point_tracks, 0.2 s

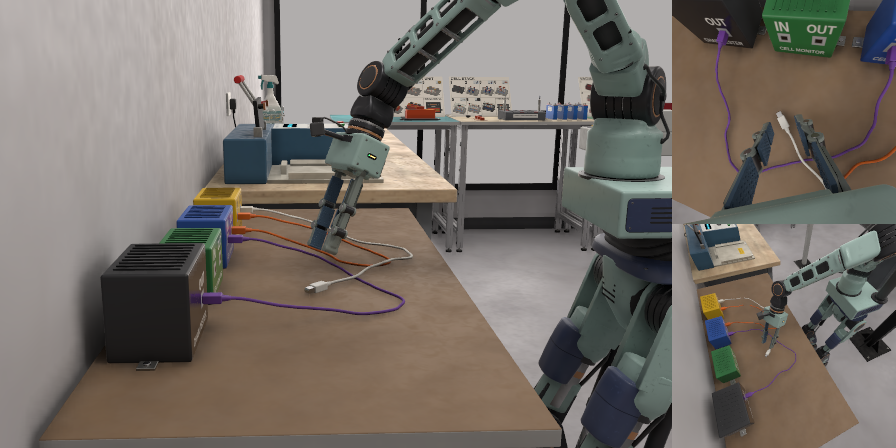R -18 24 1203, -35 94 -5, -50 -14 85, 40. Base. Camera 1244, 0 -97 -23
0: (349.2, 171.4, 1.209)
1: (333.4, 240.2, 1.178)
2: (316.1, 234.6, 1.229)
base: (0.000, 0.000, 0.000)

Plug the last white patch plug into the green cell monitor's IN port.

0: (345.0, 174.6, 1.204)
1: (331.7, 244.6, 1.174)
2: (311.3, 238.0, 1.221)
